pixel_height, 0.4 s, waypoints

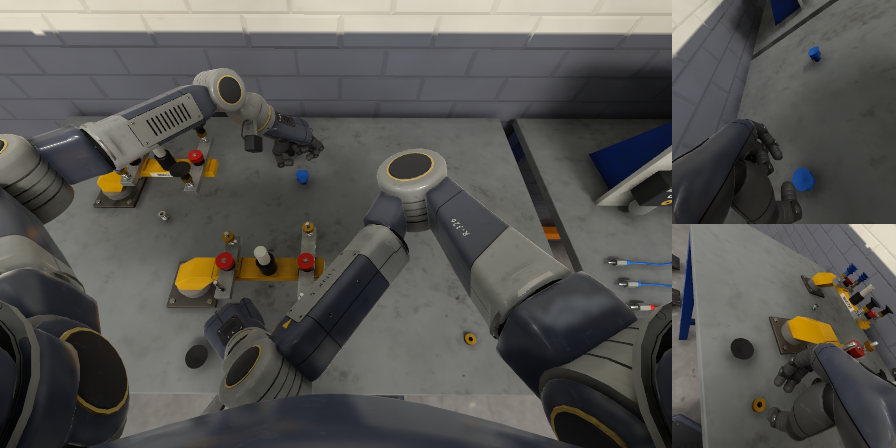R -160 529 69, 0 100 0, -73 0 68, 25, tips 15 27 125, 24 67 126, 6 67 125, -10 40 66, -22 39 59. L -84 520 464, 1 100 0, -94 1 -34, 17, tips 17 -25 107, 17 -69 107, 6 -43 74, -10 -40 66, -22 -39 60. Base. Head 0 60. Camera 595, 0 87 50, 100 0 0

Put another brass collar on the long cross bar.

R244344039500514500499t500500500i500499500m500500500r500501499l501500499 L299162075500500500499t500500500i501500501m500500499r500499500l500500500 B500500500
